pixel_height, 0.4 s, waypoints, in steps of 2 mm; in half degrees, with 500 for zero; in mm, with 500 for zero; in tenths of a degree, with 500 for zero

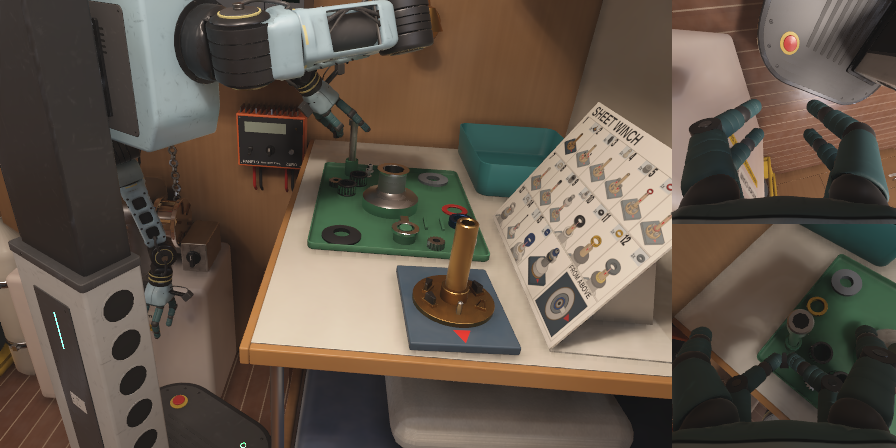R 32 350 1160, 55 74 38, 57 0 -82, 112, tips 19 -80 124, 19 79 124, -19 10 129, -19 -9 129. L -440 896 1050, -13 98 -16, -17 -18 -97, 46, tips 19 31 131, 19 -31 131, -19 -31 131, -19 31 131. Base. Camera 1358, 2 47 88, 100 -5 0

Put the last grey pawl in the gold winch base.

R357089549499444501500t500500500i500501500m500489496r500511495 L156325231500500500501t500500500i500500501m500500501r500500501 B500500500
